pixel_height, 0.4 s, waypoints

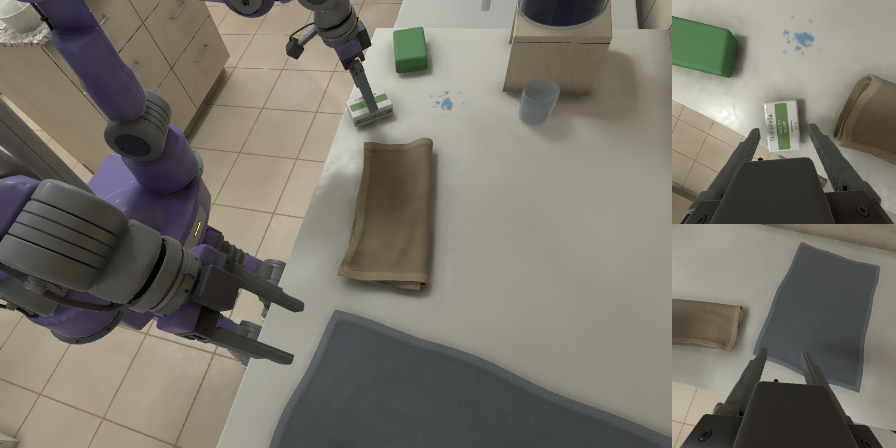R -139 436 140, 51 86 -8, -16 0 -99, 49. L -43 537 634, 18 98 5, 29 0 -96, 70. Camera 594, -16 84 53, 98 18 0

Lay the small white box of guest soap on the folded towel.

R286329157 L366105020500500501500
